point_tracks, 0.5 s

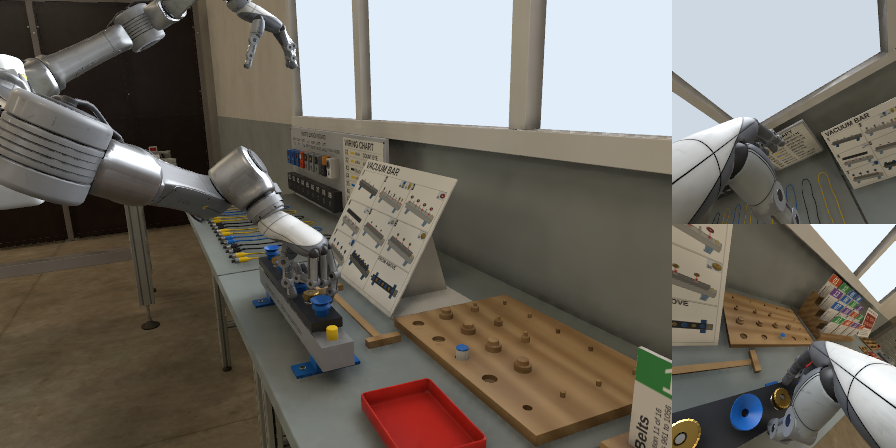R -44 118 867, 5 96 26, 89 7 -44, 33, tips 13 17 134, 17 85 135, 7 47 80, -11 44 71. L -163 -405 1278, 4 97 24, -84 17 -51, 104, tips 9 10 133, 25 -112 135, 6 -113 135, -11 -113 131. Camera 415, -5 -97 -24
0: (304.5, 224.3, 0.836)
1: (296.0, 289.9, 0.879)
2: (323.2, 293.9, 0.855)
3: (0.013, 0.017, 0.134)
4: (0.017, 0.085, 0.135)
5: (0.007, 0.047, 0.080)
6: (-0.011, 0.044, 0.071)
10: (266.6, 10.9, 1.249)
11: (247.4, 62.1, 1.246)
12: (292.0, 61.9, 1.310)
13: (0.009, 0.010, 0.133)
14: (0.025, -0.112, 0.135)
15: (0.006, -0.113, 0.135)
16: (-0.011, -0.113, 0.131)

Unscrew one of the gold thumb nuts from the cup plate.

0: (304.3, 224.1, 0.838)
1: (297.9, 288.9, 0.884)
2: (321.2, 295.1, 0.851)
10: (266.5, 10.9, 1.249)
11: (247.4, 62.1, 1.246)
12: (292.0, 61.8, 1.310)
